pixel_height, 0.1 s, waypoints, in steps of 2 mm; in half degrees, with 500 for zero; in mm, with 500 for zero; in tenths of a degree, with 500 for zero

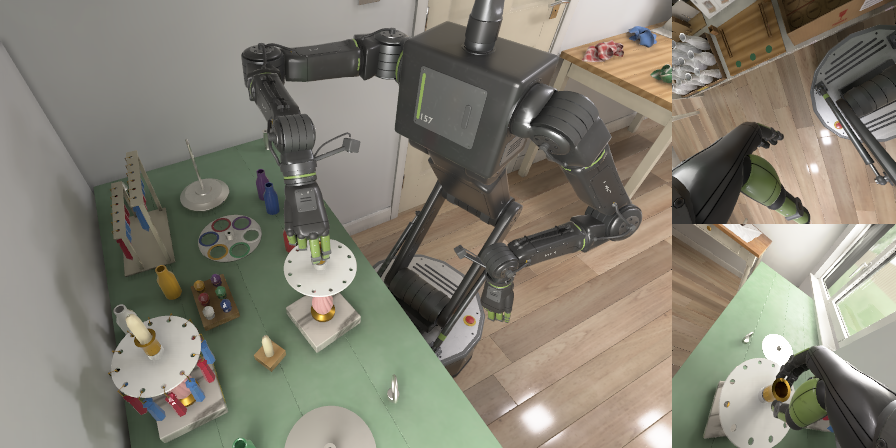R -43 602 505, 0 100 1, 21 2 -98, 24, tips 13 27 124, 24 67 125, 6 64 125, -10 41 58, -21 41 53. L 439 932 616, 60 62 50, 31 -76 58, 96, tips 15 12 123, 21 -106 124, 4 -106 125, -13 -107 122, -28 -104 102. Base. Camera 1630, -1 73 69, 100 1 0

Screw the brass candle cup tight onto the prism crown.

R317247513500562500485t503508498i499495499m500495498r500500498l500500499 L500292349500501501500 B500500500
